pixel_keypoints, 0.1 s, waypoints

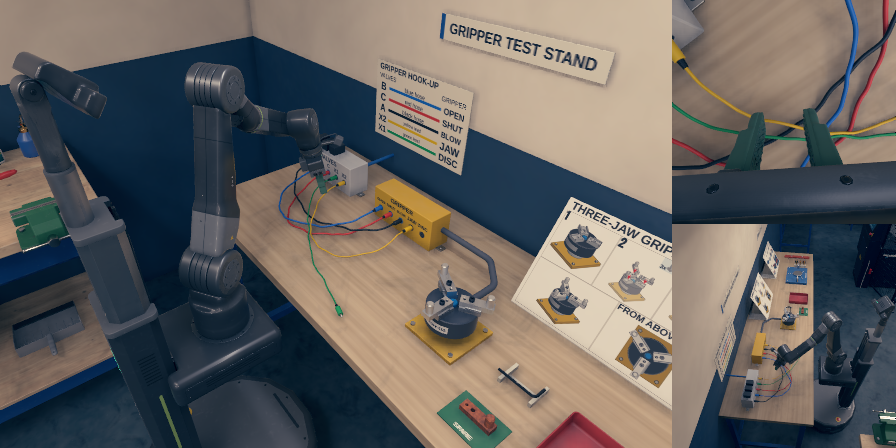R -43 -118 1511, 23 77 60, 15 58 -80, 34. Base. Camera 1764, -2 -81 -59

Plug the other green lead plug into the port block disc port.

R477412461487456460486470458 B500500500
